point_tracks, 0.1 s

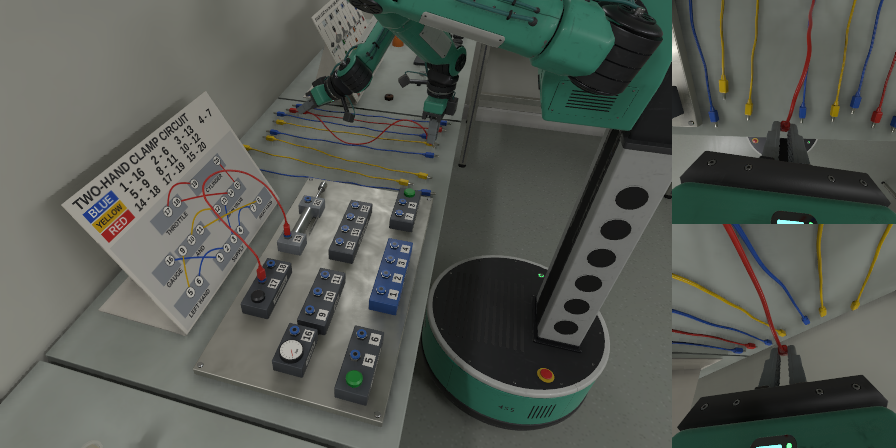R -93 -337 1339, -68 25 69, -57 40 -72, 12. L 252 -227 1194, -1 75 66, 42 -59 69, 12. Base. Camera 684, -1 -76 -65
0: (331.1, 89.1, 1.256)
1: (306.7, 106.5, 1.350)
2: (299.9, 108.9, 1.327)
10: (438.8, 92.7, 1.116)
11: (433.1, 133.3, 1.205)
12: (429.8, 138.9, 1.183)
base: (0.000, 0.000, 0.000)

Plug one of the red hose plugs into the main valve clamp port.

0: (335.5, 83.6, 1.247)
1: (310.9, 103.5, 1.339)
2: (306.1, 104.0, 1.324)
10: (434.2, 91.9, 1.108)
11: (425.8, 133.3, 1.195)
12: (423.6, 136.8, 1.182)
